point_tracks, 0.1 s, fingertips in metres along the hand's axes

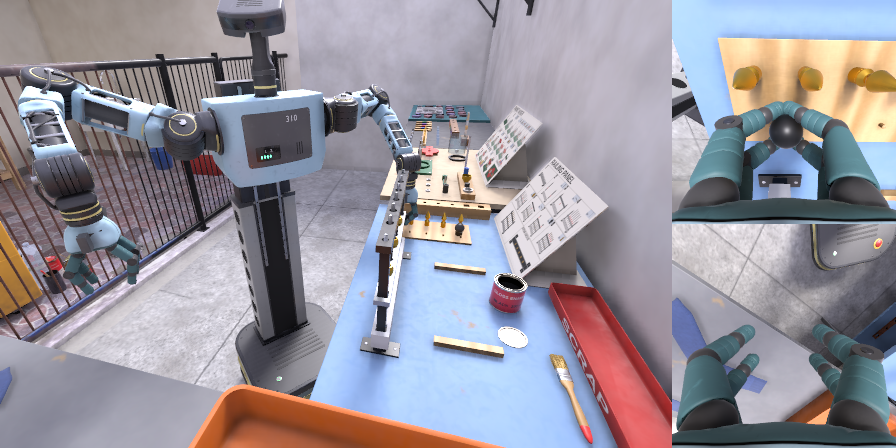R -457 110 662, 3 88 47, 93 -20 31, 59, tips 19 -38 131, 19 37 131, -19 37 131, -19 -37 131. L 257 -16 1223, 4 88 47, 97 9 -24, 0, tips 19 5 129, 19 -6 128, -19 -3 127, -19 8 127. Base. Camera 618, -3 -88 -47
0: (87.7, 225.3, 0.605)
1: (88.3, 281.9, 0.650)
2: (132.6, 272.2, 0.674)
3 thumb: (0.019, -0.038, 0.131)
4 index: (0.019, 0.037, 0.131)
5 middle: (-0.019, 0.037, 0.131)
6 ring: (-0.019, -0.037, 0.131)
10: (405.4, 189.1, 1.167)
11: (406.0, 219.0, 1.221)
12: (400.6, 218.6, 1.226)
13 thumb: (0.019, 0.005, 0.129)
14 index: (0.019, -0.006, 0.128)
15 middle: (-0.019, -0.003, 0.127)
16 ring: (-0.019, 0.008, 0.127)
base: (0.000, 0.000, 0.000)

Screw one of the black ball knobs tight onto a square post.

0: (87.7, 225.4, 0.605)
1: (88.2, 282.0, 0.650)
2: (132.7, 272.2, 0.674)
4 index: (0.019, 0.038, 0.131)
5 middle: (-0.019, 0.038, 0.131)
6 ring: (-0.019, -0.038, 0.131)
10: (406.0, 183.1, 1.156)
11: (406.5, 213.6, 1.210)
12: (401.0, 213.1, 1.215)
13 thumb: (0.019, -0.005, 0.124)
14 index: (0.019, 0.009, 0.120)
15 middle: (-0.019, 0.009, 0.121)
16 ring: (-0.019, -0.002, 0.122)
